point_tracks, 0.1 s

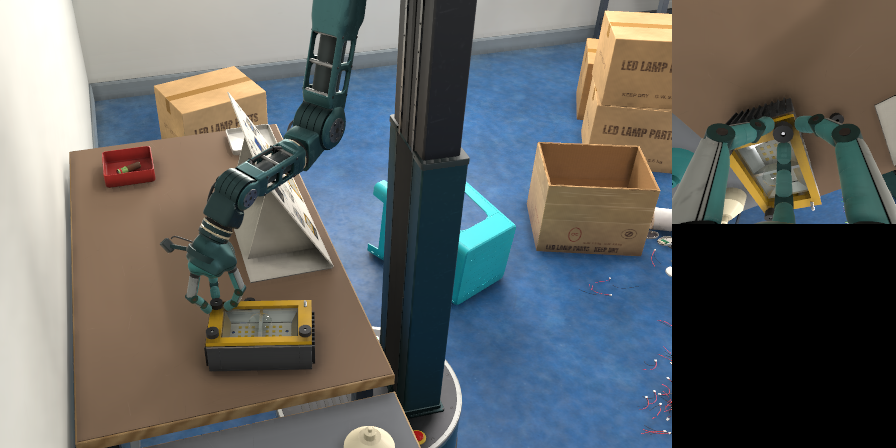R -236 153 1537, 0 81 58, 72 -40 56, 30, tips 0 -22 152, 21 12 152, -20 12 152. Base. Camera 1117, 0 -81 -58
0: (210.1, 252.3, 1.467)
1: (205.5, 306.0, 1.523)
2: (225.8, 294.4, 1.551)
3: (0.000, -0.022, 0.152)
4: (0.021, 0.012, 0.152)
5: (-0.020, 0.012, 0.152)
base: (0.000, 0.000, 0.000)

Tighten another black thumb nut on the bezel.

0: (210.1, 252.2, 1.467)
1: (207.3, 304.9, 1.525)
2: (224.1, 295.3, 1.548)
3: (0.000, -0.017, 0.152)
4: (0.017, 0.010, 0.152)
5: (-0.016, 0.009, 0.152)
